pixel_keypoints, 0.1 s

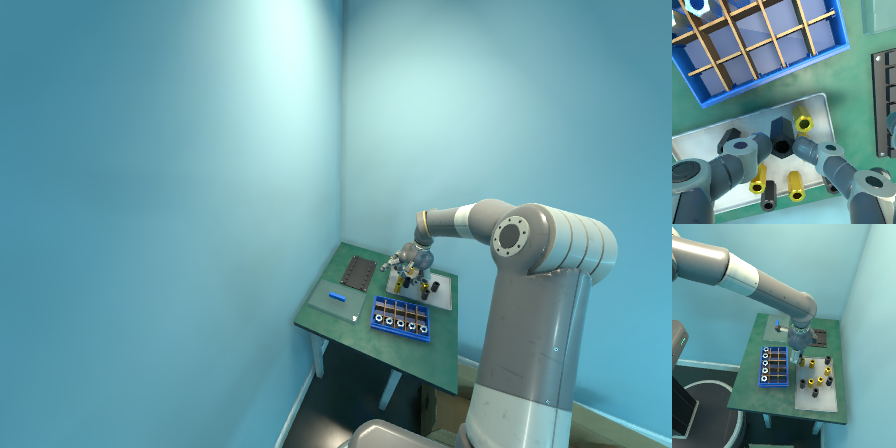R 286 210 884, -3 76 65, -76 -44 48, 18, tips 0 -23 175, 30 99 175, 0 18 178, -30 95 176. Base. Camera 1637, 0 -79 -62

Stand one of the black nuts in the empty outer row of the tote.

R567555480562588486557583478t500514495i500497501m500481492r500500500 B500500500
